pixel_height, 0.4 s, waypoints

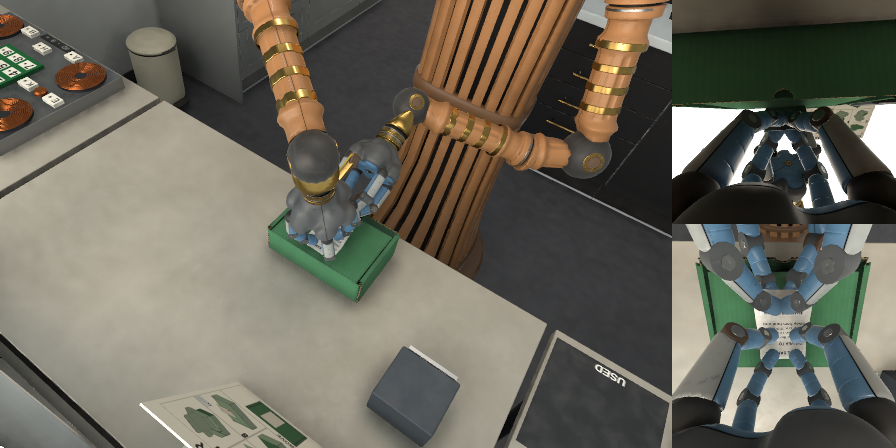R 52 771 586, 14 97 20, 20 17 -96, 30, tips 0 -25 179, 25 0 179, 0 25 179, -24 0 178. L 87 764 644, -49 50 -71, 80 58 -14, 2, tips 0 11 177, 8 -1 177, -2 -11 176, -12 0 174. Base. Camera 871, 7 78 63, 100 -10 0

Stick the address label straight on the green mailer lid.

R324237093500500500499t500501500i500500500m500500500r499500500 L341213107500500500498t500487492i477501484m503517490r514500491 B500500500
